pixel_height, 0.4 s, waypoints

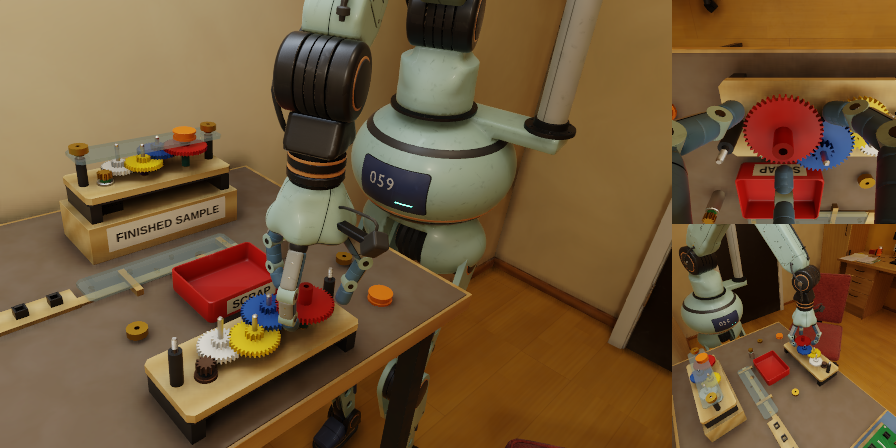R 0 365 494, 0 100 1, -97 0 -24, 72, tips 0 -44 146, 38 22 146, -38 22 146. Base. Camera 452, 5 48 88, 100 -10 0

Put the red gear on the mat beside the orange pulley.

R304298083500500500503t500499500i502501500m499501500 B500500500
